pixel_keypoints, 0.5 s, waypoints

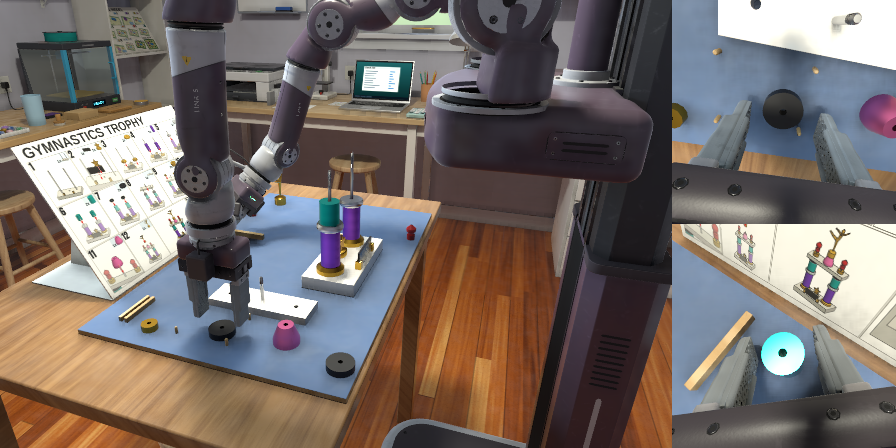R -260 13 1034, -64 77 1, -43 -37 83, 54. L -177 133 744, 0 92 40, 94 14 -31, 60. Base. Camera 471, 0 -92 -40

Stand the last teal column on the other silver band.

R414443501381513513376502489 B500500500
